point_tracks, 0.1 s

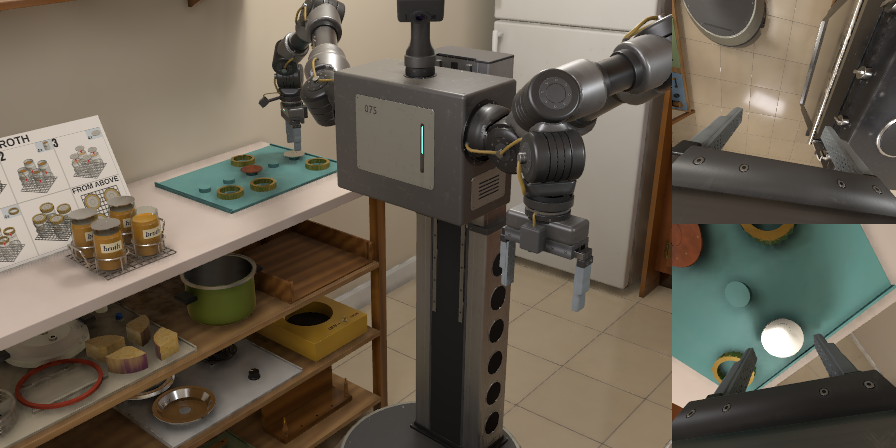R -130 -250 2481, 3 92 39, -30 -37 88, 80. L 308 97 1204, 4 92 39, 70 26 -66, 110. Base. Camera 801, -4 -92 -39
0: (290.8, 103.7, 2.434)
1: (297.0, 146.4, 2.437)
2: (288.9, 137.3, 2.525)
10: (546.4, 213.6, 1.157)
11: (580.3, 301.8, 1.161)
12: (504.4, 274.7, 1.247)
base: (0.000, 0.000, 0.000)

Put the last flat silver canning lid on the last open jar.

0: (290.9, 105.6, 2.436)
1: (297.1, 148.3, 2.439)
2: (289.0, 139.2, 2.527)
10: (546.4, 213.5, 1.157)
11: (580.3, 301.7, 1.161)
12: (504.4, 274.6, 1.247)
